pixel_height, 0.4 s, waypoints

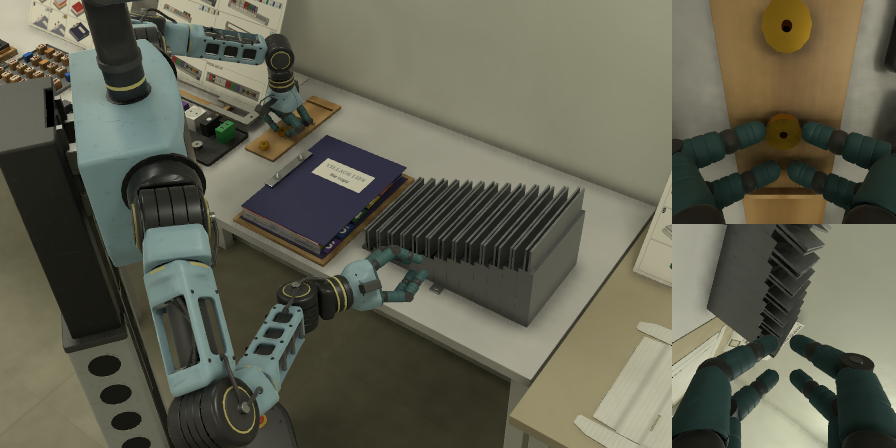R 61 1041 1027, 86 14 48, -22 -76 61, 9, tips 19 -13 131, 19 13 131, -19 13 131, -19 -13 131. L -197 1207 1668, 0 100 0, -79 0 62, 24, tips 19 20 109, 19 -20 109, -19 -11 109, -19 11 109. Base. Camera 1211, -5 67 74, 100 7 0

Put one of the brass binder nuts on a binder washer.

R412267170500500500499t500501500i500499500m500500500r500501500 L287132004500500500497t500498499i500503499m500504499r500496499 B500500500
